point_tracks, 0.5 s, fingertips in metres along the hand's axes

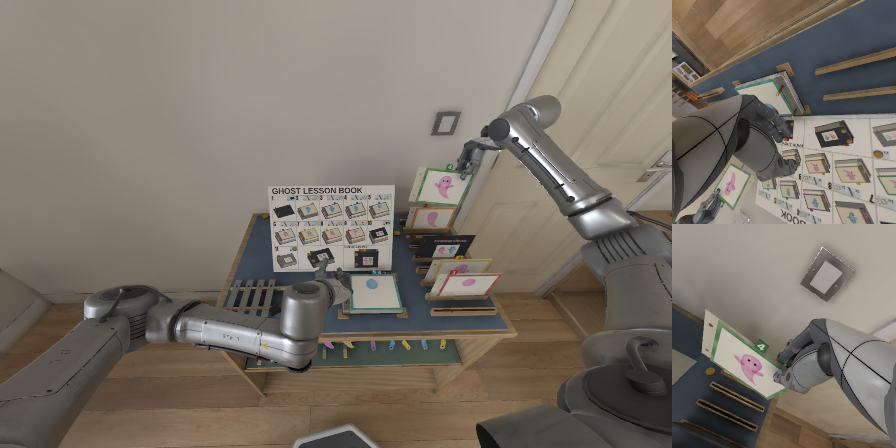R 412 -161 727, -11 77 63, -2 -64 77, 0, tips 17 42 134, 26 58 136, 6 58 135, -11 56 131. L -14 123 623, -5 -52 85, -61 -66 -44, 37, tips 14 -24 134, 26 -77 135, 7 -77 136, -11 -43 71. Base. Head -12 41. Camera 1466, 0 -75 -67
0: (481.2, 135.9, 0.651)
1: (463.3, 174.8, 0.720)
2: (460.5, 171.9, 0.735)
3 thumb: (0.017, 0.042, 0.134)
4 index: (0.026, 0.058, 0.136)
5 middle: (0.006, 0.058, 0.135)
6 ring: (-0.011, 0.056, 0.131)
10: (331.7, 302.6, 0.520)
11: (323.5, 261.3, 0.611)
12: (336.2, 272.9, 0.635)
13 thumb: (0.014, -0.024, 0.134)
14 index: (0.026, -0.077, 0.135)
15 middle: (0.007, -0.077, 0.136)
16 ring: (-0.011, -0.043, 0.071)
base: (0.000, 0.000, 0.000)
head: (-0.205, 0.724)

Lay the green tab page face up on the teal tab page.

0: (487.9, 143.5, 0.615)
1: (465.9, 183.8, 0.679)
2: (462.7, 180.6, 0.695)
3 thumb: (0.017, 0.067, 0.123)
4 index: (0.022, 0.043, 0.129)
5 middle: (0.006, 0.054, 0.133)
6 ring: (-0.011, 0.052, 0.130)
10: (323.1, 306.5, 0.533)
11: (324.4, 258.7, 0.601)
12: (333.6, 270.4, 0.635)
15 middle: (0.007, -0.077, 0.135)
